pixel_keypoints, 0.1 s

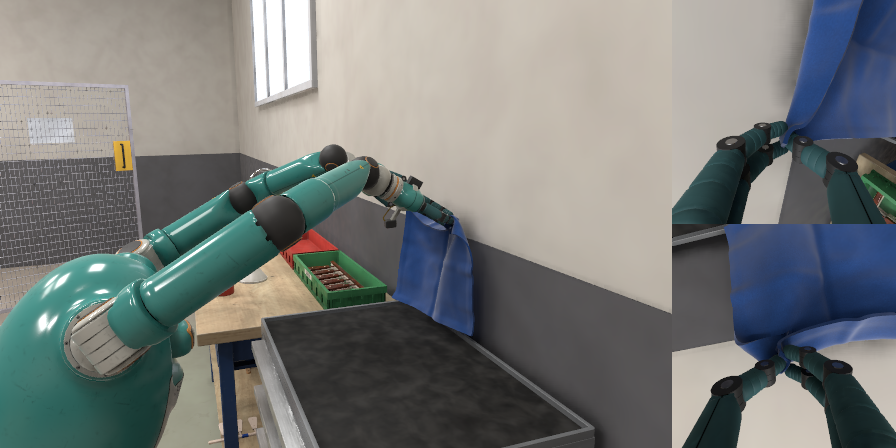R 256 -13 1127, 84 41 35, -23 -30 92, 0, tips 0 -6 145, 12 7 148, -12 8 146. L 191 -75 1329, 85 39 36, -40 91 -6, 0, tips 0 6 145, 12 -4 147, -12 -1 146. Camera 1469, -2 -98 -19

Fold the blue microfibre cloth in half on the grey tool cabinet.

R560470497600510497597506497t500524486i500478489m500483491 L526441498559478498562468498t500478488i500519491m500519490
